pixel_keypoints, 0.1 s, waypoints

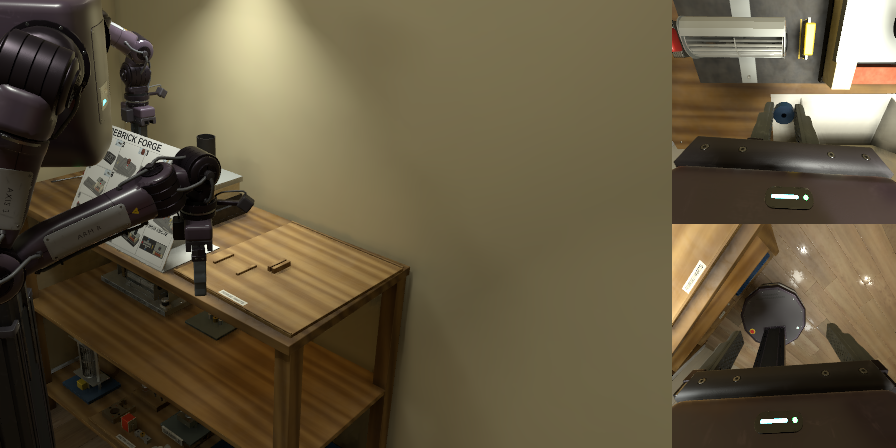R -256 92 1190, -6 91 41, 21 41 -89, 110. L -576 -232 1860, -6 91 41, 73 32 -60, 26. Base. Camera 776, 6 -91 -41

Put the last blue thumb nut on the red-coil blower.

R362485500363548500365598500 L293327520298387523295385515 B500500500
